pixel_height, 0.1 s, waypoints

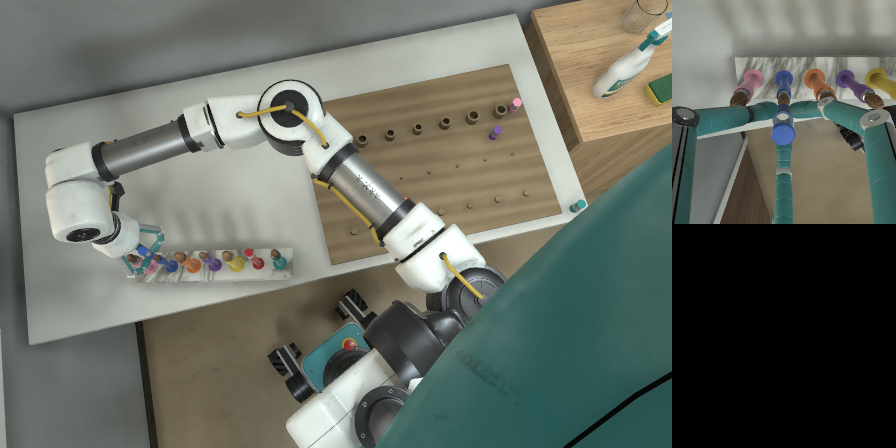R -395 1015 209, -1 100 0, 88 1 -47, 13, tips 0 -12 198, 10 6 199, -13 7 198. Base. Camera 1212, 0 97 26, 100 0 0

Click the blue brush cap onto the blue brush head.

R148252188500499499488t500508497i487494495m515493495 B500500500
